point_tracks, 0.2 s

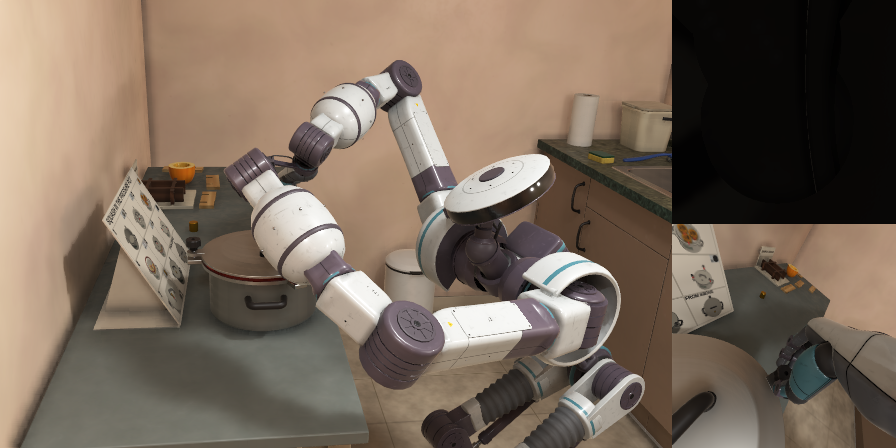R -125 -14 1729, -4 94 33, -33 -33 88, 25, tips 23 34 154, 34 79 154, 9 81 154. L -83 88 1453, -4 93 36, -65 25 -72, 25, tips 22 -36 153, 34 -80 154, 9 -82 154. Base. Camera 762, 4 -94 -34
0: (287.4, 172.9, 1.689)
1: (288.9, 220.6, 1.709)
2: (284.2, 215.0, 1.749)
3: (0.023, 0.034, 0.154)
4: (0.034, 0.079, 0.154)
5: (0.009, 0.081, 0.154)
10: (298.1, 211.7, 1.410)
11: (289.7, 266.5, 1.437)
12: (303.9, 260.5, 1.469)
13: (0.022, -0.036, 0.153)
14: (0.034, -0.080, 0.154)
15: (0.009, -0.082, 0.154)
base: (0.000, 0.000, 0.000)

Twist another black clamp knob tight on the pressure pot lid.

0: (287.4, 172.9, 1.689)
1: (286.2, 219.7, 1.715)
2: (287.7, 215.3, 1.746)
3: (0.024, 0.034, 0.154)
4: (0.034, 0.080, 0.154)
5: (0.009, 0.082, 0.154)
10: (298.0, 211.1, 1.413)
11: (287.7, 264.7, 1.445)
12: (306.5, 261.5, 1.465)
13: (0.022, -0.035, 0.153)
14: (0.034, -0.081, 0.154)
15: (0.009, -0.083, 0.154)
